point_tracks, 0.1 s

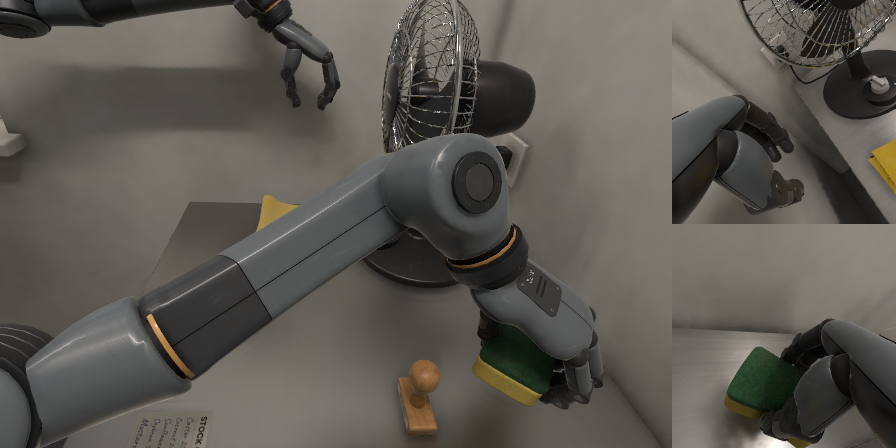R 194 133 397, 6 72 69, 85 32 -42, 47, tips 17 15 124, 26 78 125, 6 79 124, -15 75 122. L -50 -232 718, -6 83 55, -100 -2 -8, 30, tips 17 -24 123, 26 -70 125, 6 -70 124, -15 -70 121. Camera 403, 6 -84 -55
0: (562.2, 279.4, 0.314)
1: (489.0, 337.0, 0.411)
2: (557.6, 367.3, 0.383)
3: (0.017, 0.015, 0.124)
4: (0.026, 0.078, 0.125)
5: (0.006, 0.079, 0.124)
6: (-0.015, 0.075, 0.122)
10: (309.5, 27.6, 0.652)
11: (294.8, 98.5, 0.716)
12: (321.6, 99.6, 0.720)
13: (0.017, -0.024, 0.123)
14: (0.026, -0.070, 0.125)
15: (0.006, -0.070, 0.124)
16: (-0.015, -0.070, 0.121)

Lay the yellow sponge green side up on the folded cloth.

0: (548.5, 271.7, 0.317)
1: (485.5, 333.6, 0.411)
2: (539.2, 357.2, 0.388)
3: (0.017, 0.019, 0.124)
4: (0.026, 0.077, 0.125)
5: (0.006, 0.078, 0.124)
6: (-0.015, 0.073, 0.121)
10: (309.4, 27.5, 0.652)
11: (294.6, 98.4, 0.716)
12: (321.6, 99.5, 0.720)
13: (0.017, -0.023, 0.123)
14: (0.026, -0.071, 0.125)
15: (0.006, -0.071, 0.124)
16: (-0.015, -0.071, 0.121)
